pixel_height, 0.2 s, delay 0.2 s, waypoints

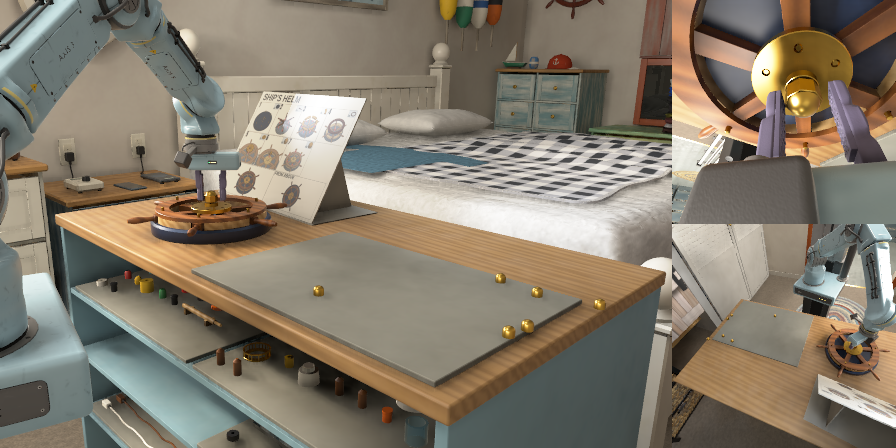R -273 259 1226, 0 100 -1, 100 0 4, 34. Base. Camera 332, 0 25 97, 100 -1 0

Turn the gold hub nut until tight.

R205195072500398501499 B500500500
